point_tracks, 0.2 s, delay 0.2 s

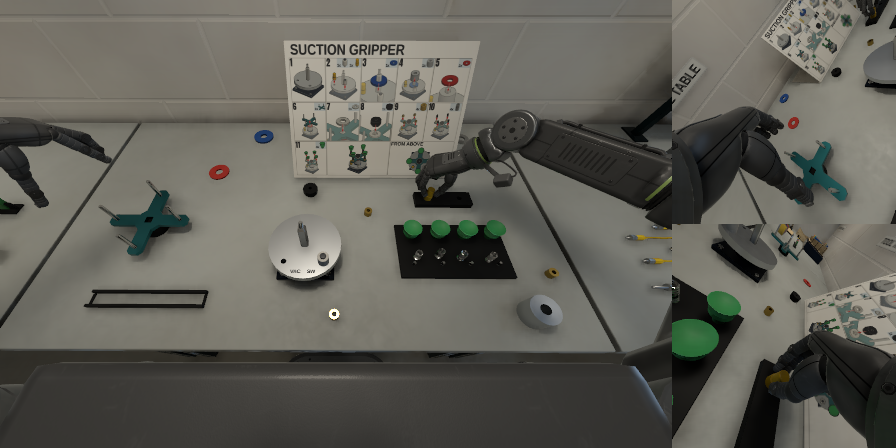R 227 -78 592, 0 54 84, -96 -22 14, 14, tips 13 25 105, 20 50 105, 6 52 106, -9 33 56, -18 33 50. L -397 -70 372, 0 54 84, -43 76 -49, 81, tips 13 10 103, 18 -89 104, 3 -90 105, -11 -90 102, -24 -88 86. Base. Head 0 57. Camera 497, 0 -54 -84
0: (448.7, 151.4, 0.491)
1: (436.6, 192.1, 0.589)
2: (422.3, 189.3, 0.594)
3: (0.013, 0.025, 0.105)
4: (0.020, 0.050, 0.105)
5: (0.006, 0.052, 0.106)
6: (-0.009, 0.033, 0.056)
7: (-0.018, 0.033, 0.050)
10: (-26.1, 100.2, 0.271)
11: (38.3, 200.3, 0.347)
12: (101.8, 155.5, 0.396)
13: (0.013, 0.010, 0.103)
14: (0.018, -0.089, 0.104)
15: (0.003, -0.090, 0.105)
16: (-0.011, -0.090, 0.102)
17: (-0.024, -0.088, 0.086)
base: (0.000, 0.000, 0.000)
head: (0.001, 0.999)

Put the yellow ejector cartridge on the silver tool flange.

0: (451.8, 145.9, 0.480)
1: (435.9, 187.8, 0.579)
2: (427.3, 186.2, 0.582)
3: (0.013, 0.033, 0.103)
4: (0.020, 0.048, 0.104)
5: (0.006, 0.050, 0.104)
6: (-0.009, 0.033, 0.054)
7: (-0.018, 0.033, 0.048)
10: (-25.9, 100.2, 0.271)
11: (38.4, 200.3, 0.347)
12: (101.9, 155.5, 0.396)
